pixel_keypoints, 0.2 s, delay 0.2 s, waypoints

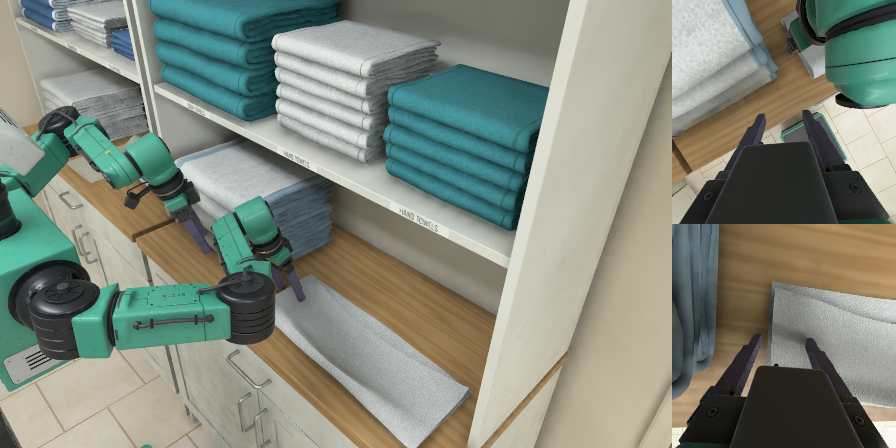R -107 152 1210, 25 74 63, 69 31 -65, 65. L -287 34 1133, 29 73 62, 33 54 -78, 54. Camera 810, 0 -84 -55

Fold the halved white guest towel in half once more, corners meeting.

R437547501448594492463609507 L340459499370536500365508500
